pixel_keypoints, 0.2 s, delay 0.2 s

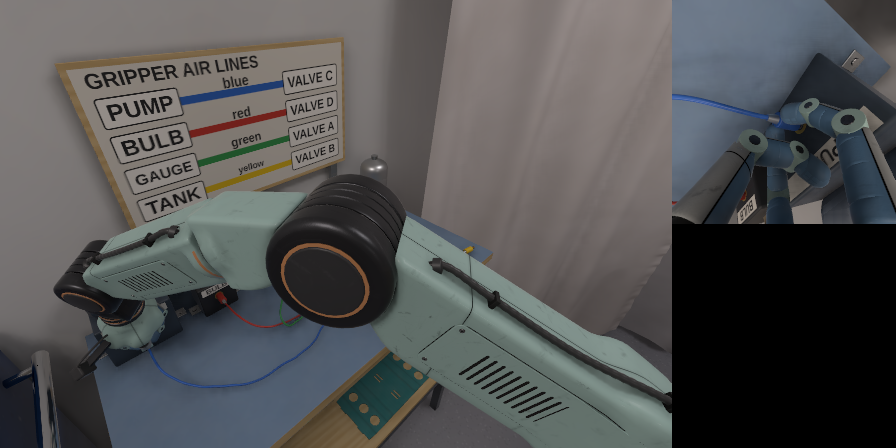R -362 222 610, -22 61 76, -62 -69 37, 19, tips 0 28 101, 12 -1 141, -12 -3 141. Base. Camera 564, -3 -83 -55

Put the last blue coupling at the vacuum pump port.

R293638496313682502308666492t500500500i481502491m519502491 B500500500
